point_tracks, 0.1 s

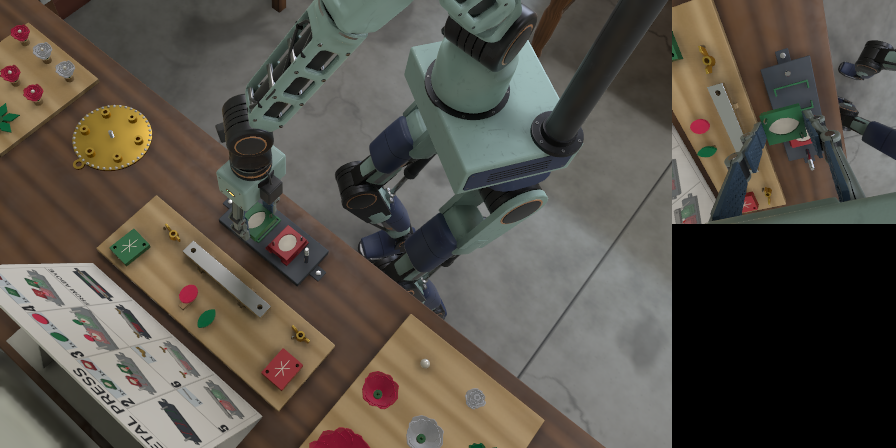R -140 -12 1174, -7 44 90, 64 -67 38, 55. Base. Camera 1909, 6 -44 -90
0: (252.1, 182.1, 1.067)
1: (240.2, 230.3, 1.160)
2: (269.7, 201.9, 1.188)
base: (0.000, 0.000, 0.000)

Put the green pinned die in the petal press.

0: (254.1, 178.0, 1.103)
1: (243.6, 223.8, 1.198)
2: (269.8, 198.4, 1.224)
